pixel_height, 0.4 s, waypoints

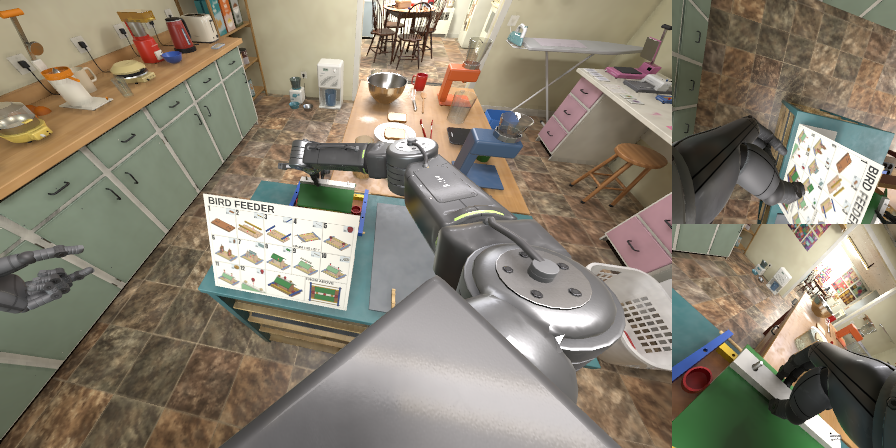R -60 533 612, 10 99 2, 22 -4 97, 19, tips 11 23 104, 20 54 106, 5 54 105, -9 36 47, -18 35 42. L -424 331 178, 60 40 69, 32 -91 25, 25, tips 13 -13 105, 13 -66 106, 6 -37 62, -8 -34 56, -18 -33 50. Base. Head -35 52. Camera 686, 0 79 62, 100 0 0

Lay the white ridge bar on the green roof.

R318180151500500500503t500499500i500503500m500502500r500500500l500500500 L078261355500500500501t500500500i500500500m500500500r500500499l500500500 B500500500 E501500
